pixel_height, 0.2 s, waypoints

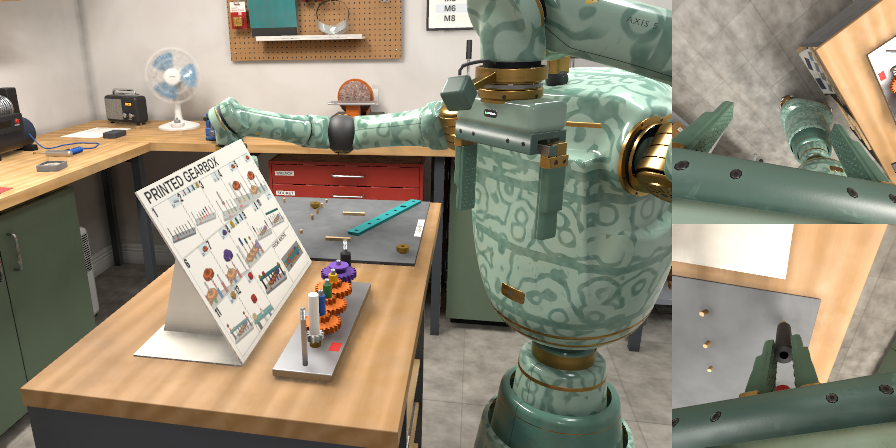R -237 397 1319, -1 100 0, -99 0 -17, 18. L 173 195 622, 0 100 0, -47 0 88, 110. Base. Camera 490, -1 31 95, 100 3 0

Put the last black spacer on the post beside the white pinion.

R235202112500500500482 L501211295 B500500500
